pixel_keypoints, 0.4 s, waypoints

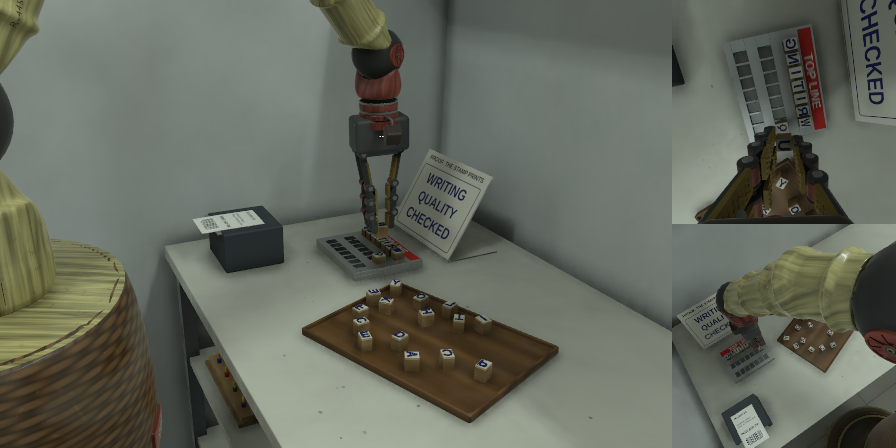R 77 -11 1187, 4 93 37, 97 -13 22, 19. Base. Camera 531, 0 -93 -37

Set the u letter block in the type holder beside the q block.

R534410523528508523544504524 B500500500
